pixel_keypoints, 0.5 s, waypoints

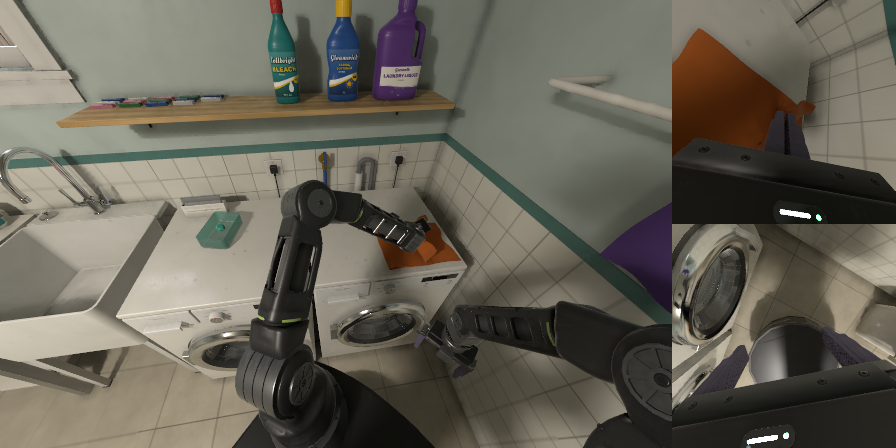R 304 403 677, 0 72 69, 74 46 -48, 110. L 311 13 887, 37 -10 92, 76 -54 -37, 3. Camera 1563, 0 -72 -69

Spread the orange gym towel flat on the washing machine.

R613676500579674500620722500 L549524517556515518553517513
